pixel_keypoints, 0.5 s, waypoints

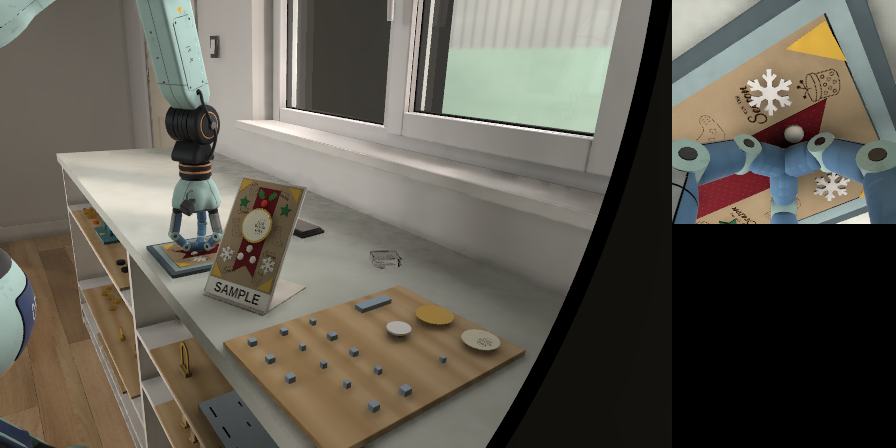R -276 52 967, -4 95 31, -91 -17 38, 0, tips 0 -6 132, 5 3 132, -5 3 132. Base. Camera 373, 4 -95 -31

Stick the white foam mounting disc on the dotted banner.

R374419516387508507363501523t500476503i521512501m480512501 B500500500
